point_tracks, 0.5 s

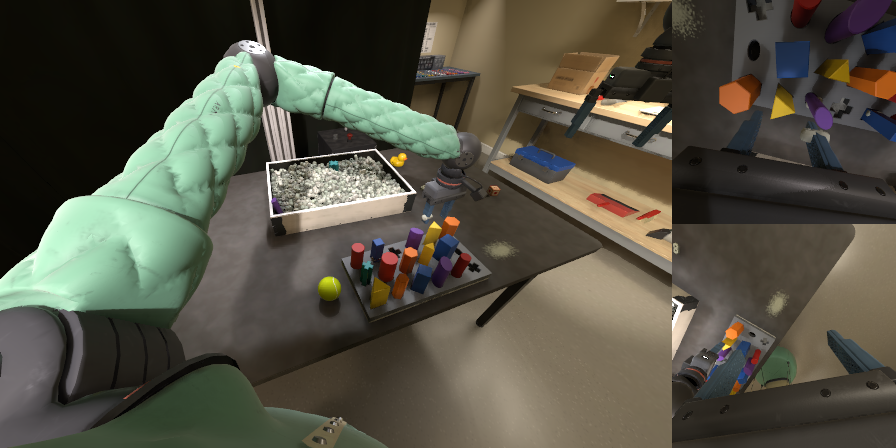R 592 -194 493, 1 74 68, 91 27 -31, 110. L 303 -23 685, 1 73 68, -94 24 -25, 57. Base. Head 24 42. Camera 594, -1 -73 -68
0: (656.9, 69.1, 0.412)
1: (567.8, 130.3, 0.513)
2: (643.5, 139.4, 0.473)
10: (447.0, 181.9, 0.604)
11: (423.4, 218.4, 0.676)
12: (444.2, 212.6, 0.695)
base: (0.000, 0.000, 0.000)
head: (0.423, 0.736)

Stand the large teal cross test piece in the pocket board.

0: (656.1, 68.9, 0.412)
1: (567.3, 130.1, 0.513)
2: (643.0, 139.1, 0.473)
10: (415.9, 159.5, 0.652)
11: (397.1, 196.4, 0.722)
12: (416.8, 190.6, 0.745)
